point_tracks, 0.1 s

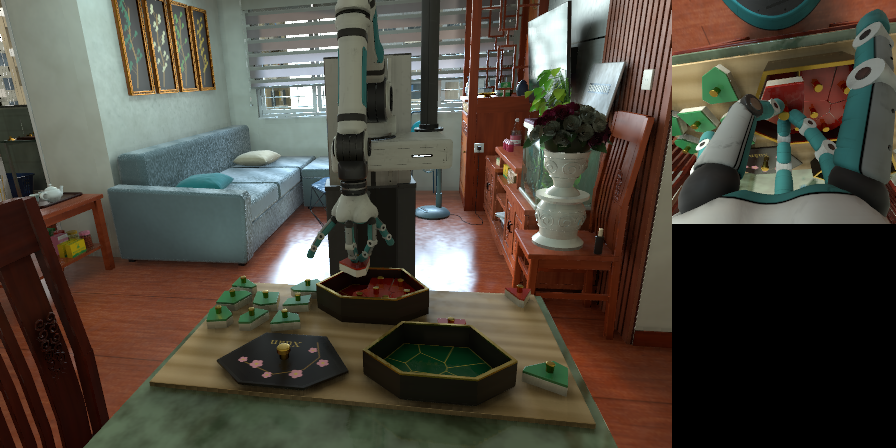R 48 72 1047, 5 95 31, 30 28 -91, 11, tips 0 -13 146, 102 -33 138, 8 11 147, -8 11 146, -101 -33 138. Base. Camera 514, -5 -95 -31
0: (353.4, 204.4, 1.010)
1: (353.0, 251.5, 1.061)
2: (357.6, 255.9, 1.033)
3: (0.000, -0.013, 0.146)
4: (0.102, -0.033, 0.138)
5: (0.008, 0.011, 0.147)
6: (-0.008, 0.011, 0.146)
7: (-0.101, -0.033, 0.138)
base: (0.000, 0.000, 0.000)

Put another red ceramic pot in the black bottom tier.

0: (354.0, 208.3, 1.011)
1: (354.3, 255.9, 1.057)
2: (357.3, 258.9, 1.039)
3: (0.000, -0.010, 0.145)
4: (0.101, -0.033, 0.138)
5: (0.005, 0.007, 0.145)
6: (-0.007, 0.009, 0.145)
